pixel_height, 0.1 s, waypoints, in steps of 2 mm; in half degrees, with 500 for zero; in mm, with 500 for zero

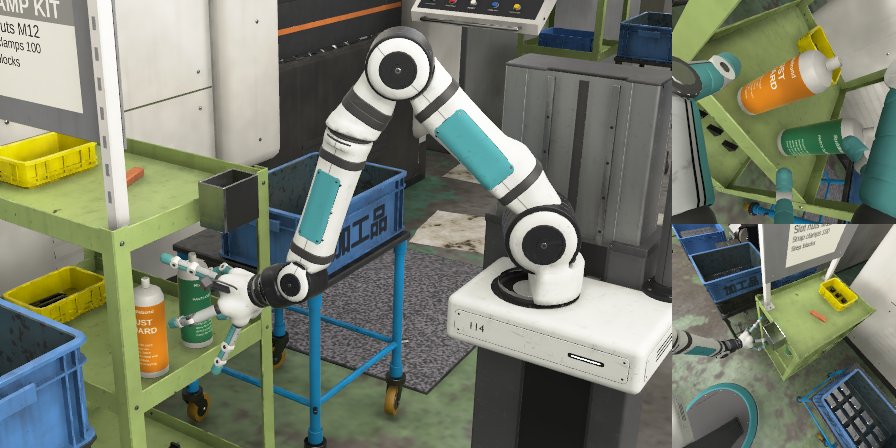R -253 790 1551, -79 44 43, 47 0 88, 115, tips 0 -66 147, 112 -37 129, 39 53 147, -38 53 147, -113 -37 129. Camera 1523, 0 37 93, 100 0 0

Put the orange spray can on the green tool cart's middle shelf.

R203309367500501499506t500498500i500500500m501501500r499501500l500500500
